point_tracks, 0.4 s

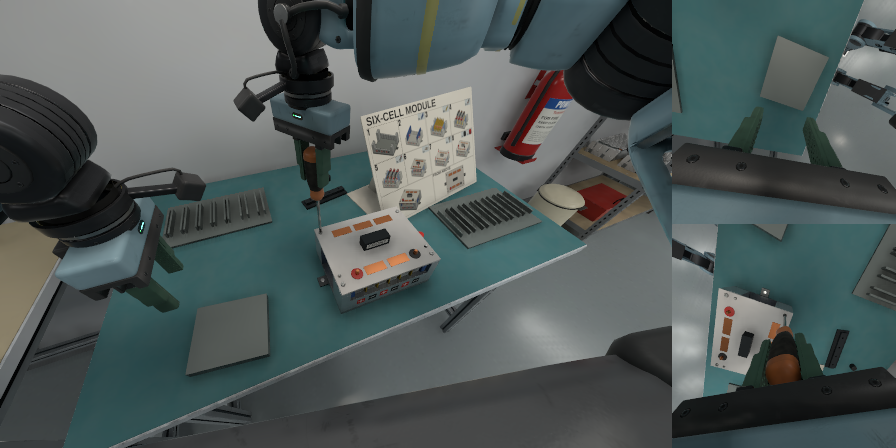R -38 -85 393, 0 70 71, -80 -43 42, 29. L -232 83 313, 0 69 72, 35 68 -64, 52. Base. Head -9 47. Camera 478, 0 -68 -73
0: (307.6, 99.8, 0.307)
1: (324.2, 179.5, 0.382)
2: (303.1, 170.0, 0.403)
10: (104.5, 223.0, 0.226)
11: (165.1, 305.9, 0.290)
12: (171.6, 261.7, 0.336)
base: (0.000, 0.000, 0.000)
head: (-0.151, 0.821)

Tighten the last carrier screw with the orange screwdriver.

0: (306.4, 94.8, 0.303)
1: (316.7, 173.7, 0.384)
2: (308.6, 169.4, 0.393)
10: (105.0, 223.0, 0.227)
11: (165.3, 305.7, 0.290)
12: (171.8, 261.7, 0.337)
